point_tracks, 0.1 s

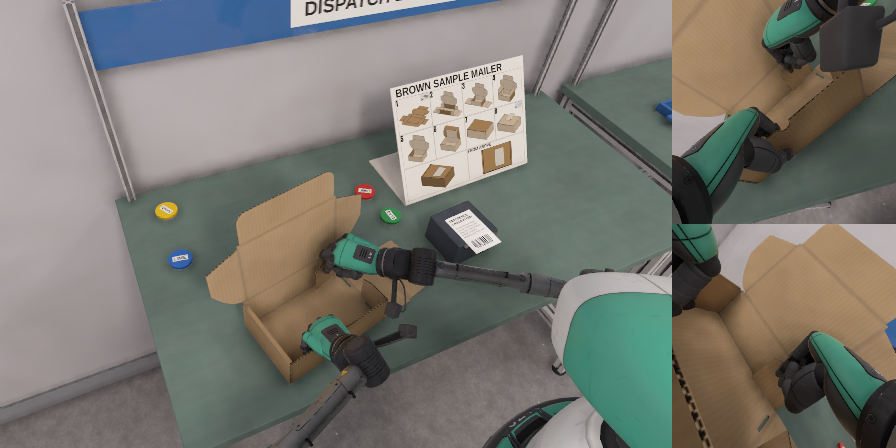R -19 99 1111, -50 30 81, -80 -52 -31, 0, tips 21 44 81, 17 47 124, 6 43 74, -10 40 66, -22 39 60. L -13 248 1015, -12 59 80, 50 73 -47, 0, tips 15 -41 123, 20 -53 126, 4 -52 124, -12 -50 122, -28 -49 109. Base. Camera 1834, 7 -67 -74
0: (356.3, 254.8, 1.013)
1: (330.1, 270.9, 1.114)
2: (322.7, 266.4, 1.108)
3: (0.021, 0.044, 0.081)
4: (0.017, 0.047, 0.124)
5: (0.006, 0.043, 0.074)
6: (-0.010, 0.040, 0.066)
7: (-0.022, 0.039, 0.060)
10: (335.3, 322.3, 0.919)
11: (330.7, 353.1, 1.010)
12: (325.7, 344.5, 1.019)
13: (0.015, -0.041, 0.123)
14: (0.020, -0.053, 0.126)
15: (0.004, -0.052, 0.124)
16: (-0.012, -0.050, 0.122)
17: (-0.028, -0.049, 0.109)
base: (0.000, 0.000, 0.000)

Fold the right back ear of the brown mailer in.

0: (354.5, 254.4, 1.016)
1: (328.1, 270.1, 1.116)
2: (320.8, 265.4, 1.110)
4: (0.017, 0.052, 0.126)
5: (0.007, 0.043, 0.074)
10: (334.8, 324.4, 0.925)
11: (330.5, 355.2, 1.016)
12: (325.5, 346.8, 1.025)
13: (0.019, -0.073, 0.106)
14: (0.020, -0.032, 0.115)
15: (0.005, -0.044, 0.121)
16: (-0.012, -0.045, 0.120)
17: (-0.027, -0.049, 0.109)
